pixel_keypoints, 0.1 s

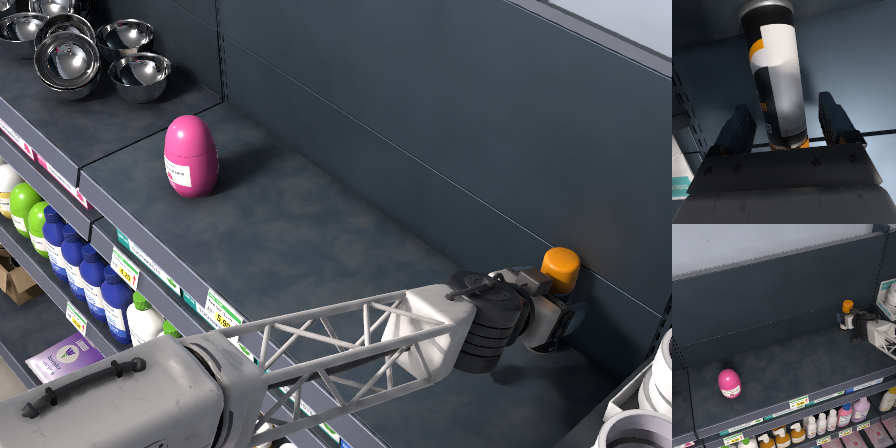R 285 98 1181, 66 -9 75, -68 -51 54, 76. Camera 956, 2 -74 -67

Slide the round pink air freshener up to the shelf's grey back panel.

R662632496
